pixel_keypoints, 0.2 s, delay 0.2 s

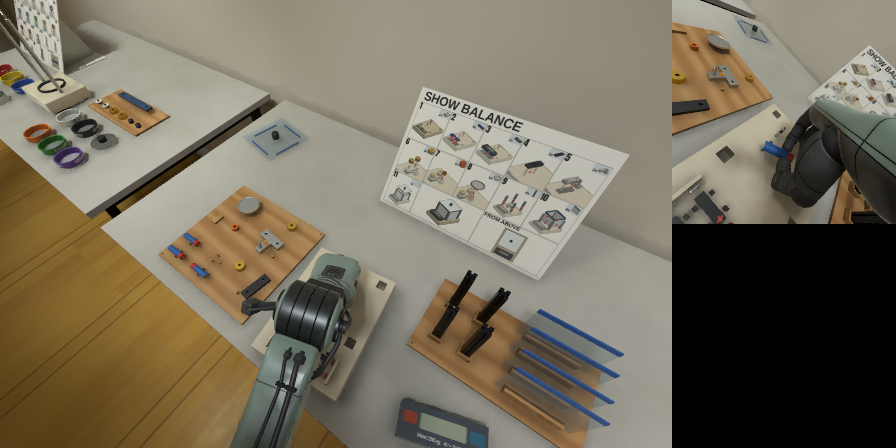R -12 150 644, 3 60 80, 26 -77 58, 2, tips 22 40 128, 24 70 130, 8 53 78, -13 51 69. Base. Camera 661, -3 -61 -79

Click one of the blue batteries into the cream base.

R490562486491612490493601485t500503499i500497499m500500500r500500500
